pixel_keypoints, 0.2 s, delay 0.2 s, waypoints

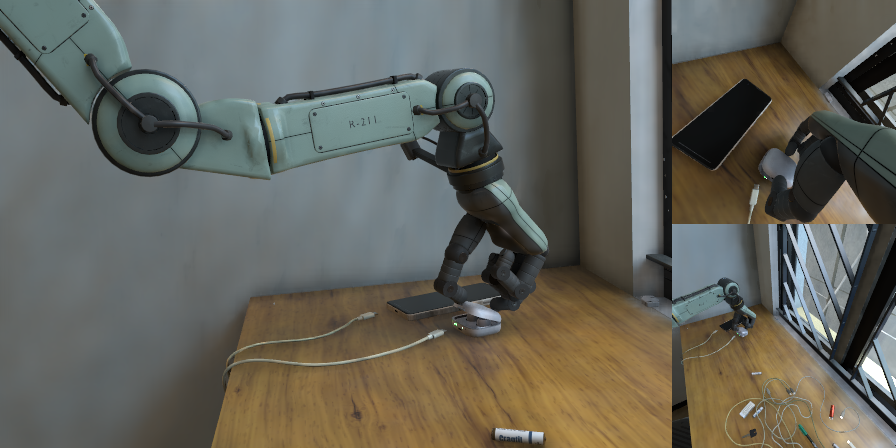R 176 107 884, -27 96 4, 89 23 38, 22, tips 23 27 130, 23 83 129, 8 54 76, -14 52 67. Camera 302, -9 -98 -18

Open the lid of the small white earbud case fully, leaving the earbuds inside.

R667488500625621499656632501t500499500i500501500m500499501r500500500
